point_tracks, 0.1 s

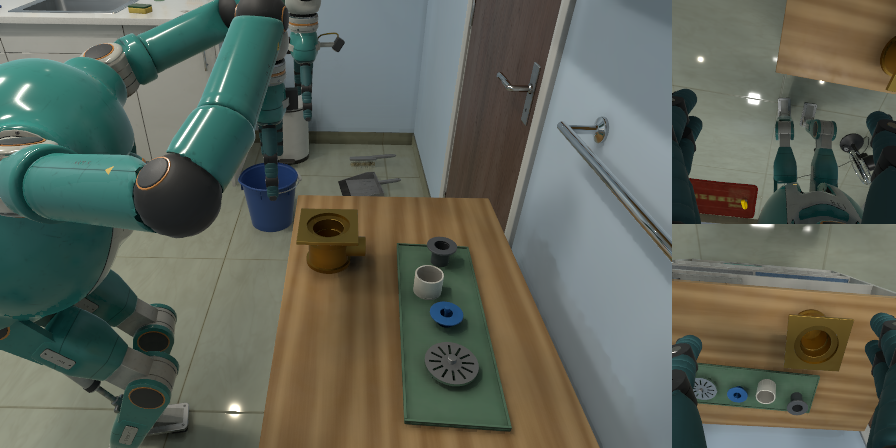R -105 -94 827, -1 82 57, -11 -56 82, 126, tips 0 -75 146, 12 74 147, -12 74 147. L -66 -267 1081, -1 82 57, 11 56 -82, 126, tips 0 75 145, 12 -74 147, -12 -74 147. Base. Camera 1439, 1 -82 -57
0: (266.6, 96.4, 0.759)
1: (271.7, 188.9, 0.767)
2: (271.2, 147.1, 0.887)
3: (0.000, -0.075, 0.146)
4: (0.012, 0.074, 0.147)
5: (-0.012, 0.074, 0.147)
10: (302.9, 42.4, 1.013)
11: (306.6, 112.3, 1.021)
12: (302.5, 88.0, 1.141)
13: (0.000, 0.075, 0.145)
14: (0.012, -0.074, 0.147)
15: (-0.012, -0.074, 0.147)
base: (0.000, 0.000, 0.000)

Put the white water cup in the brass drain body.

0: (265.6, 95.9, 0.759)
1: (270.9, 188.4, 0.767)
2: (270.6, 146.7, 0.887)
10: (302.4, 42.2, 1.013)
11: (306.0, 112.1, 1.021)
12: (302.0, 87.7, 1.141)
base: (0.023, -0.011, 0.078)
